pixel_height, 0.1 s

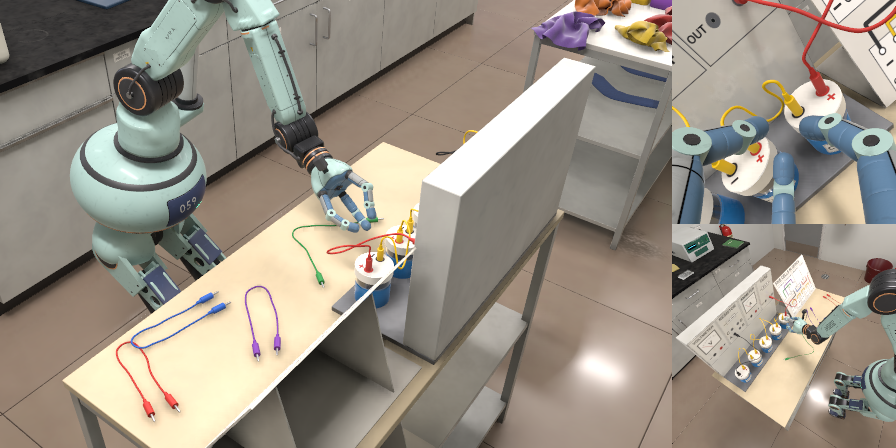R 73 837 1096, 56 36 -75, -56 83 -3, 28, tips 0 -22 146, 19 11 147, -19 11 146. Base. Camera 984, 1 61 79, 100 -2 0

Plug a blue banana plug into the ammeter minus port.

R362221145500500500502t500499500i500500500m499500500
